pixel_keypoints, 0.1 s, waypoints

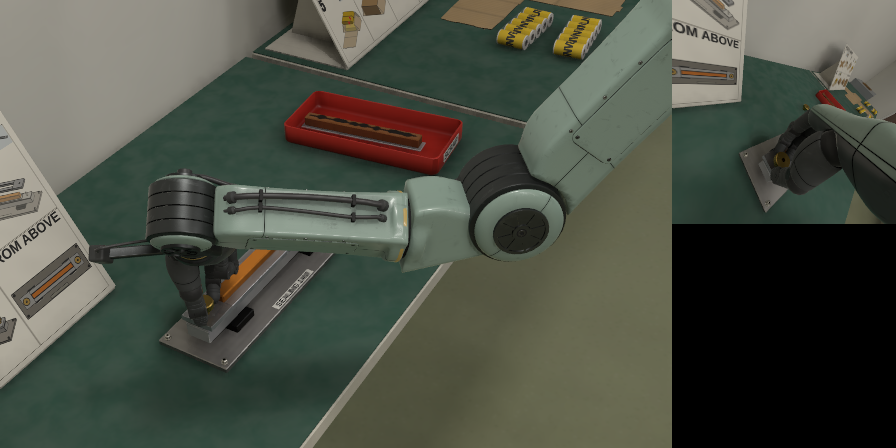R -170 99 1219, 4 79 61, -2 -61 79, 22, tips 20 35 149, 31 77 150, 7 75 150, -13 52 67. Camera 1737, -4 -79 -61

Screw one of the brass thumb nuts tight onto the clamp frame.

R353503500363634497367595502t500497500i500505500m500505500r500500500
